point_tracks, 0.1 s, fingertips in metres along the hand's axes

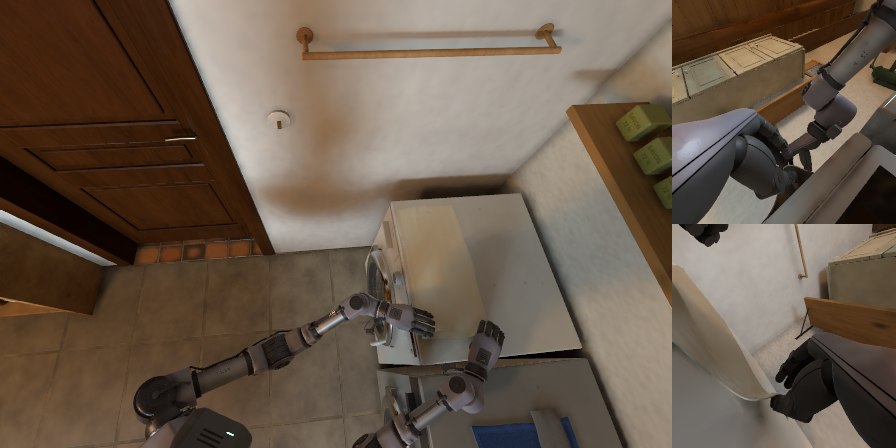R 482 341 983, 52 -28 81, 14 -90 -40, 17, tips 15 31 125, 22 63 125, 5 63 125, -12 63 122, -32 64 110. L 295 346 971, 90 36 23, -29 12 95, 16, tips 15 -32 124, 22 -62 125, 5 -62 125, -12 -63 122, -32 -64 109. Base. Camera 1896, 4 -41 -91
0: (477.1, 349.9, 0.887)
1: (480.4, 331.5, 0.991)
2: (484.2, 322.9, 0.976)
3 thumb: (0.015, 0.031, 0.125)
4 index: (0.022, 0.063, 0.125)
5 middle: (0.005, 0.063, 0.125)
6 ring: (-0.012, 0.063, 0.122)
7 little: (-0.032, 0.064, 0.110)
10: (394.5, 319.2, 0.943)
11: (423.2, 328.7, 0.988)
12: (429.5, 331.1, 0.954)
13 thumb: (0.015, -0.032, 0.124)
14 index: (0.022, -0.062, 0.125)
15 middle: (0.005, -0.062, 0.125)
16 ring: (-0.012, -0.063, 0.122)
17 little: (-0.032, -0.064, 0.109)
base: (0.000, 0.000, 0.000)

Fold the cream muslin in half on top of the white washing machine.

0: (479.3, 360.3, 0.870)
1: (480.4, 339.0, 0.976)
2: (483.5, 329.3, 0.960)
3 thumb: (0.015, 0.029, 0.125)
4 index: (0.022, 0.064, 0.125)
5 middle: (0.005, 0.065, 0.125)
6 ring: (-0.012, 0.065, 0.122)
7 little: (-0.032, 0.066, 0.110)
10: (387.4, 318.9, 0.947)
11: (417.6, 330.7, 0.983)
12: (423.8, 333.4, 0.943)
13 thumb: (0.015, -0.030, 0.124)
14 index: (0.022, -0.065, 0.125)
15 middle: (0.005, -0.064, 0.125)
16 ring: (-0.012, -0.065, 0.122)
17 little: (-0.032, -0.066, 0.109)
